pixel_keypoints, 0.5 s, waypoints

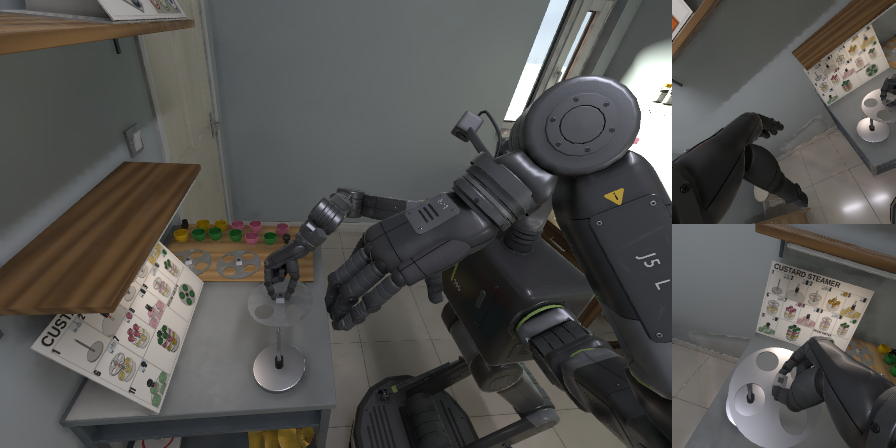R -136 171 740, -6 98 18, -100 -5 -8, 8, tips 15 30 124, 16 60 126, 7 45 63, -10 42 56, -22 42 51. L 58 83 343, -9 83 56, 98 -2 18, 96, tips 15 12 123, 21 -106 124, 4 -106 125, -13 -107 122, -28 -104 102. Base. Camera 783, 9 -82 -56

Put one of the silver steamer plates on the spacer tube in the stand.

R444562444446637444437636445t501512497i501489497m500500500r500499500l501499501 L575472498598604498501614498
